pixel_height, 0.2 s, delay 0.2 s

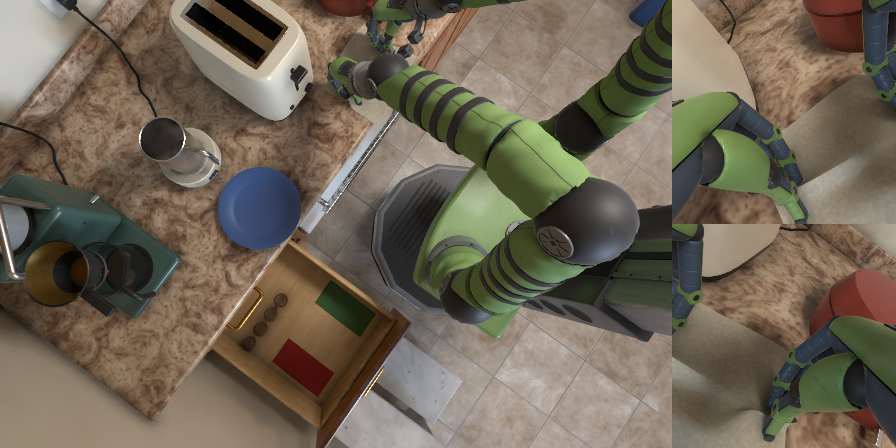R 119 837 496, 4 100 -7, -85 7 53, 11, tips 15 24 146, 23 50 144, 6 50 144. L 35 837 378, 8 100 -2, 77 -7 -64, 17, tips 15 -17 146, 23 -48 144, 6 -49 143. Camera 1313, 0 100 8, 100 0 0

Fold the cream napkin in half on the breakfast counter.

R385045475500500499489t500505500i500491499m500492500 L350094474500500500492t500499500i500508500m500508500
